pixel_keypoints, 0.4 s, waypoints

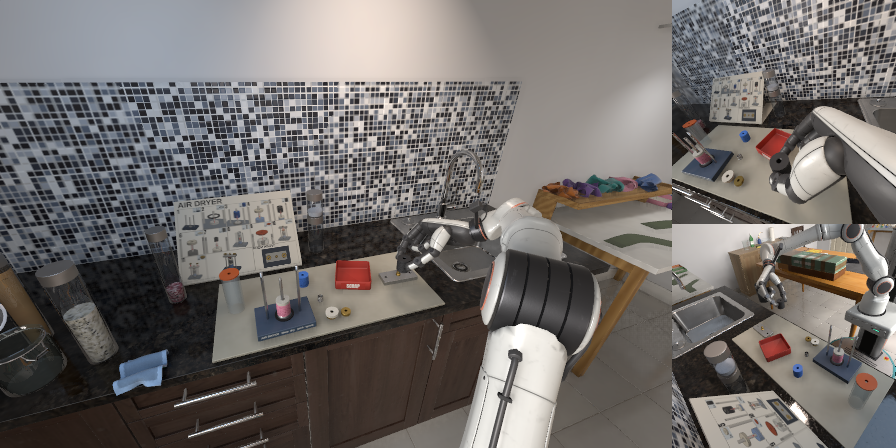R 203 103 803, -69 72 12, -31 -44 84, 18, tips 22 40 176, 22 93 177, 10 63 89, -14 61 80, -31 60 72. Camera 618, 0 -89 -46

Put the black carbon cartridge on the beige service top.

R594534536568581544564573528t501511497i501489498m500500501r500500500l501500500
